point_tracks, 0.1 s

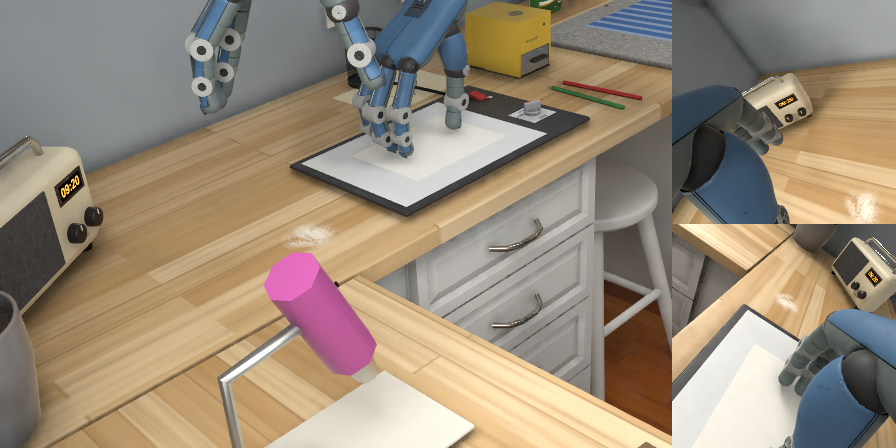R 144 -152 1440, 11 87 48, -76 39 -52, 91, tips 26 16 198, 37 133 200, 7 133 200, -22 134 194. L -49 -173 1082, 12 87 47, 99 -6 -13, 154, tips 27 17 196, 37 -167 198, 7 -168 200, -22 -169 194. Camera 1368, -11 -87 -47
0: (421.1, 53.9, 1.382)
1: (450.8, 115.3, 1.469)
2: (400.9, 138.8, 1.411)
3: (0.026, 0.016, 0.198)
4: (0.037, 0.133, 0.200)
5: (0.007, 0.133, 0.200)
6: (-0.022, 0.134, 0.194)
10: (279.0, -24.1, 1.025)
11: (366.4, 71.2, 1.070)
12: (222.4, 83.2, 1.093)
13: (0.027, 0.017, 0.196)
14: (0.037, -0.167, 0.198)
15: (0.007, -0.168, 0.200)
16: (-0.022, -0.169, 0.194)

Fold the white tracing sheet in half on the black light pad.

0: (421.1, 56.0, 1.385)
1: (450.9, 117.0, 1.472)
2: (400.8, 140.6, 1.414)
4: (0.037, 0.134, 0.200)
5: (0.007, 0.134, 0.200)
10: (278.9, -24.1, 1.025)
11: (366.2, 71.3, 1.071)
12: (222.1, 83.1, 1.093)
